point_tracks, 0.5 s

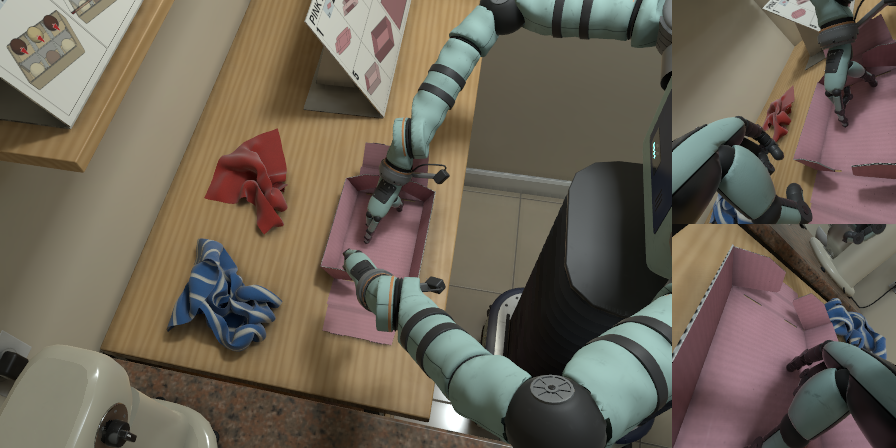R 96 1 1182, 9 50 86, -69 65 -31, 60, tips 13 -11 102, 13 88 103, 5 37 62. L 43 97 998, 0 38 92, 56 77 -32, 19, tips 14 -18 91, 14 -61 92, 5 -37 62. Base. Camera 1038, -9 -50 -86
0: (380.8, 191.1, 1.079)
1: (395.0, 210.5, 1.194)
2: (368.6, 236.2, 1.170)
3: (0.013, -0.011, 0.102)
4: (0.013, 0.088, 0.103)
5: (0.005, 0.037, 0.062)
10: (363.1, 256.7, 0.887)
11: (366.5, 288.5, 0.992)
12: (353.7, 270.7, 1.004)
13: (0.014, -0.018, 0.091)
14: (0.014, -0.061, 0.092)
15: (0.005, -0.037, 0.062)
base: (0.000, 0.000, 0.000)

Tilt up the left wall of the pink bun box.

0: (381.4, 193.5, 1.084)
1: (393.0, 215.1, 1.198)
2: (372.1, 235.4, 1.178)
3: (0.014, -0.006, 0.103)
4: (0.015, 0.074, 0.107)
10: (378.2, 268.5, 0.876)
11: (383.1, 301.5, 0.980)
12: (357.3, 282.9, 0.991)
13: (0.013, -0.005, 0.095)
14: (0.013, -0.074, 0.096)
